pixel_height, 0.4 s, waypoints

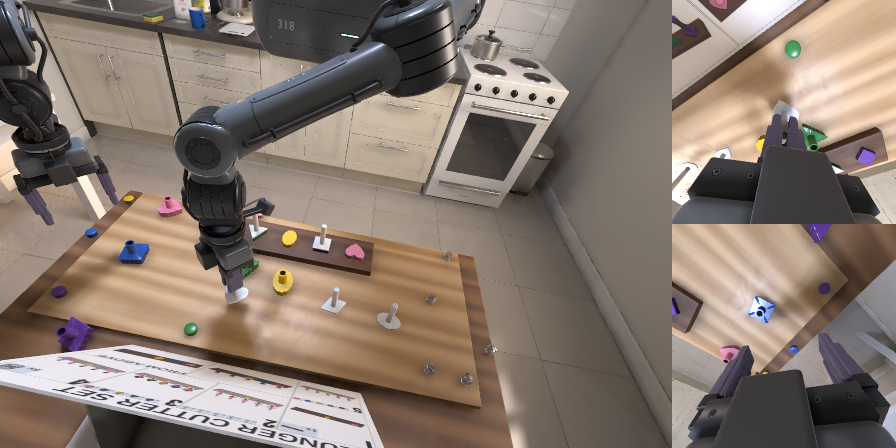R -434 447 464, 0 100 0, -76 0 -65, 94. L -137 513 363, 0 100 -1, -65 1 76, 10. Base. Camera 604, 8 69 72, 99 -11 0

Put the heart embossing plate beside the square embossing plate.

R080205157 L257264110500563500490 B500500500
